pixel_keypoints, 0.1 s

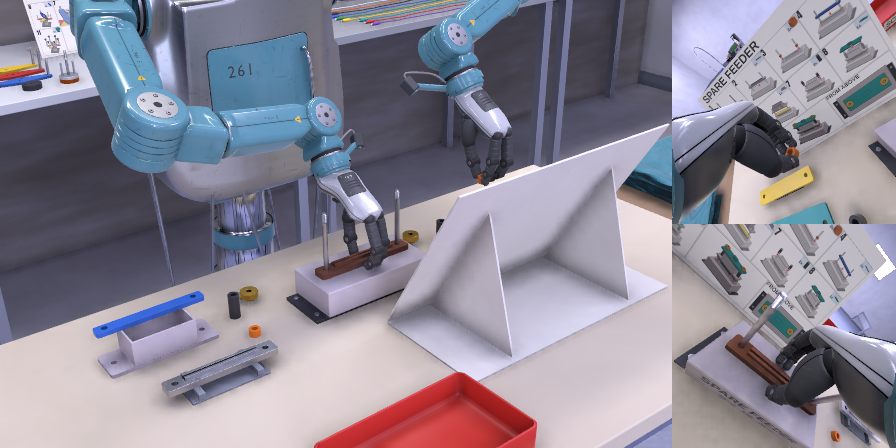R 43 48 1366, 4 90 44, 56 35 -75, 36, tips 15 21 124, 24 72 125, 7 72 125. L 245 -83 1404, 4 90 44, -67 -30 67, 9, tips 14 -31 124, 24 -55 126, 6 -54 125. Base. Camera 713, -3 -90 -44

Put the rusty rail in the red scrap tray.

R524442500517536499535553502t500502500i500497500m500497500 L650320500642421498652426502t502483495i497511496m500506497
